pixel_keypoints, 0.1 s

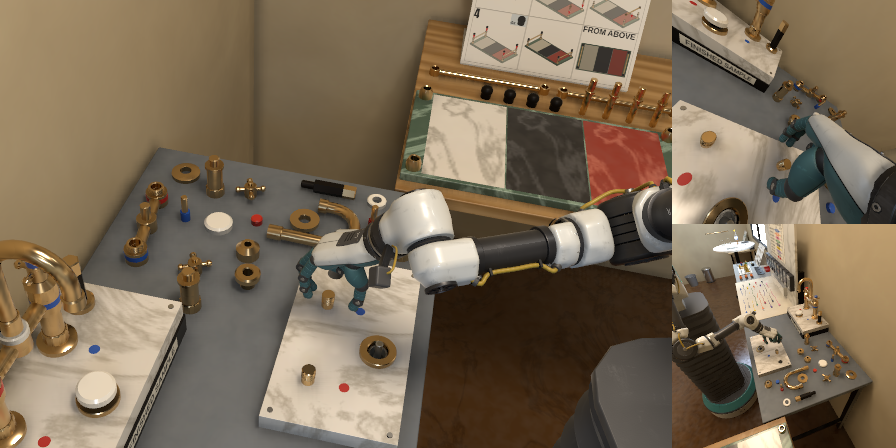R -6 110 1105, -9 72 68, -92 -33 22, 56, tips 15 11 124, 23 82 125, 7 82 125, -10 40 66, -21 39 59. Base. Camera 938, 8 -72 -69

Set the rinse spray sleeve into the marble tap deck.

R475500516492596513449568516t500500500i500501500m500500500r500500499l500500500 B500500500
